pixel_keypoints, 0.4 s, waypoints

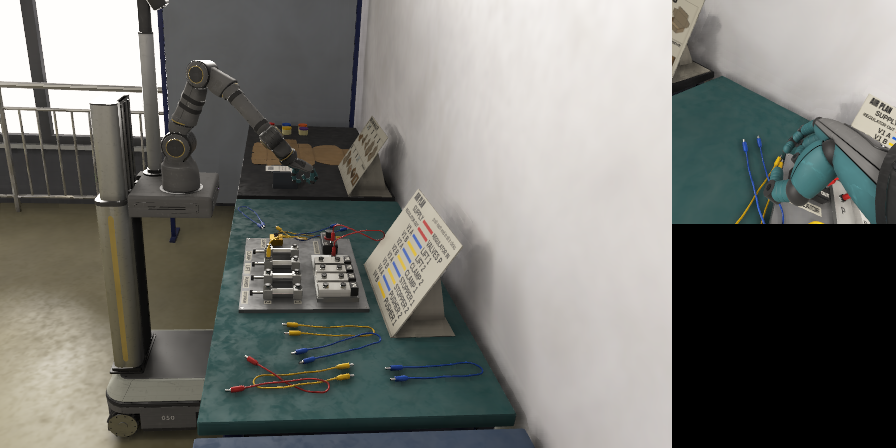R -109 -139 1969, -3 75 66, 100 8 -4, 13, tips 14 21 91, 14 57 92, 5 36 62. Base. Camera 832, 6 -92 -39

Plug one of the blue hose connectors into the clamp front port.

R471429514472460525484463518t500499500i500500500m500500500 B500500500
